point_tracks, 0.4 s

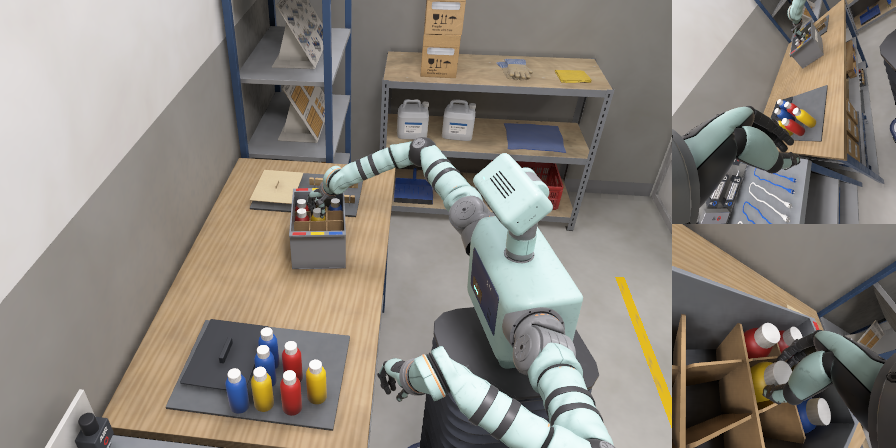R -65 -41 2024, 2 79 61, -65 -45 61, 34, tips 13 15 105, 18 62 105, 3 63 106. L 120 337 1162, -4 78 62, 60 52 -61, 12, tips 12 -27 105, 17 -52 105, 4 -51 106. Base. Camera 1307, -1 -80 -60
0: (314.8, 182.7, 1.951)
1: (321.3, 214.7, 2.007)
2: (311.5, 208.0, 2.040)
3: (0.013, 0.015, 0.105)
4: (0.018, 0.062, 0.105)
5: (0.003, 0.063, 0.106)
10: (401.3, 352.5, 1.087)
11: (400.0, 396.4, 1.152)
12: (389.6, 385.3, 1.171)
13: (0.012, -0.027, 0.105)
14: (0.017, -0.052, 0.105)
15: (0.004, -0.051, 0.106)
base: (0.000, 0.000, 0.000)

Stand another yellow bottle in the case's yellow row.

0: (314.5, 176.2, 1.935)
1: (320.9, 208.6, 1.992)
2: (311.3, 202.0, 2.025)
3: (0.013, 0.017, 0.105)
10: (401.3, 352.5, 1.087)
11: (400.0, 396.3, 1.152)
12: (389.6, 385.3, 1.171)
14: (0.018, -0.052, 0.105)
15: (0.004, -0.052, 0.106)
